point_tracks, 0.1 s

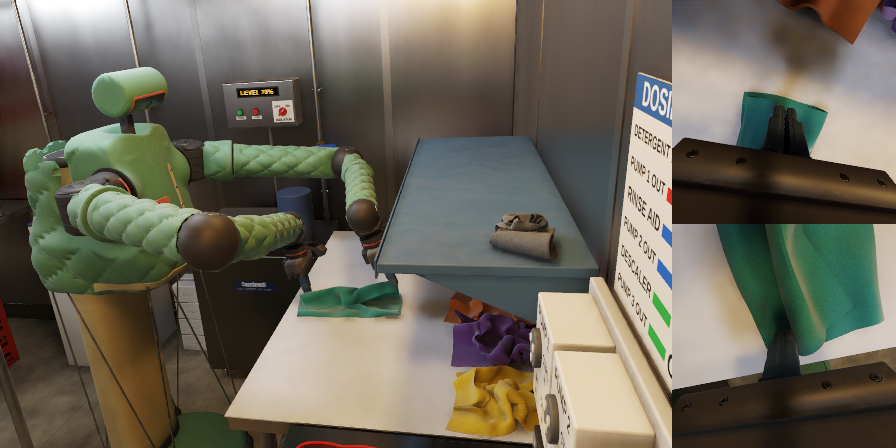R -81 201 1597, 24 92 30, -23 35 -91, 0. L 156 155 1494, 41 85 31, -12 39 -91, 3. Base. Camera 1646, -8 -94 -34
0: (296.4, 254.5, 1.561)
1: (308.1, 290.2, 1.606)
2: (306.2, 293.4, 1.588)
10: (375.0, 242.7, 1.456)
11: (392.1, 281.9, 1.484)
12: (392.3, 277.8, 1.505)
base: (0.000, 0.000, 0.000)

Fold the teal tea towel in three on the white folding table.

0: (296.4, 254.9, 1.561)
1: (308.1, 290.6, 1.606)
2: (306.2, 293.8, 1.588)
10: (374.8, 249.1, 1.443)
11: (391.8, 288.0, 1.475)
12: (391.8, 282.9, 1.498)
